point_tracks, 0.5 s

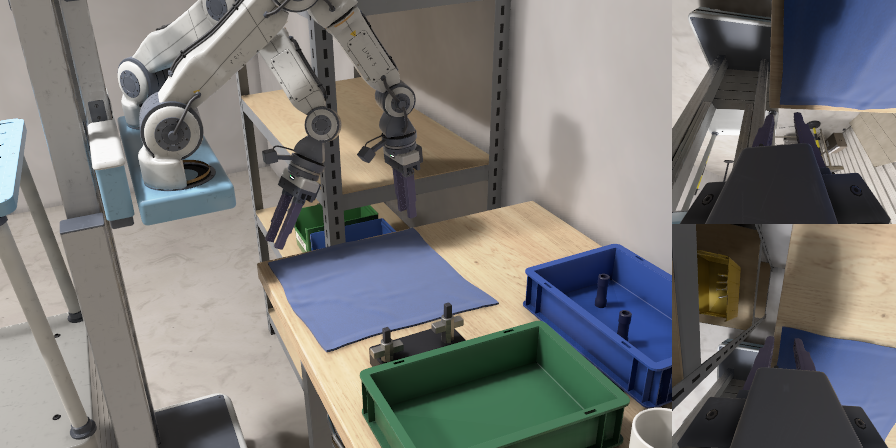R 149 -33 1461, 14 86 48, 42 39 -82, 28. L -119 30 1380, -39 91 16, 52 36 -77, 28. Camera 699, -6 -89 -45
0: (400.3, 155.2, 1.403)
1: (400.2, 203.2, 1.481)
2: (411.8, 211.7, 1.441)
10: (297.9, 182.6, 1.360)
11: (280.4, 242.9, 1.361)
12: (269.4, 233.7, 1.398)

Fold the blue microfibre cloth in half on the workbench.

0: (401.2, 169.0, 1.414)
1: (401.0, 216.0, 1.492)
2: (412.6, 224.8, 1.452)
10: (299.3, 196.4, 1.371)
11: (282.0, 256.1, 1.372)
12: (271.0, 246.6, 1.409)
